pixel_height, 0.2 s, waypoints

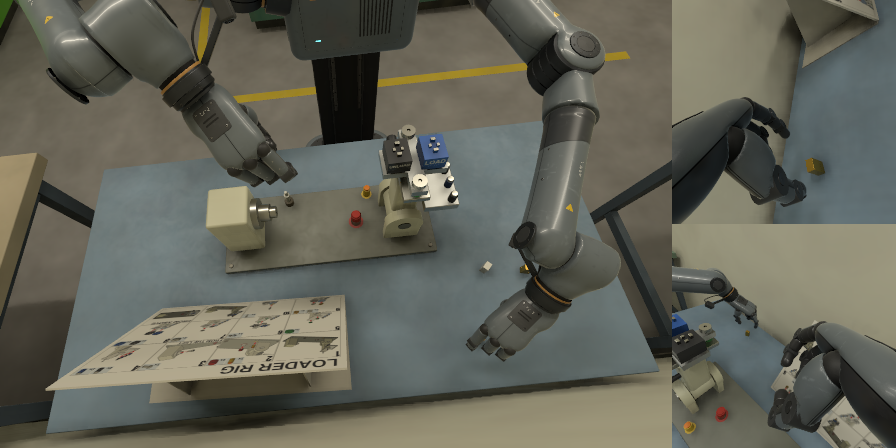R -105 405 277, 34 93 16, 43 0 -90, 17, tips 17 23 107, 26 69 109, 6 44 75, -13 40 66. L 257 671 50, 6 98 -20, 78 8 63, 39, tips 17 -8 124, 27 -84 125, 6 -44 75, -13 -40 67. Base. Camera 752, -5 92 40, 100 5 0

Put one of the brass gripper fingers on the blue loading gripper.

R279160347500500500499t500500500i500500500m500500499r500500500 L487337066500500500501t500500500i500501500m500500500r500500500 B500500500
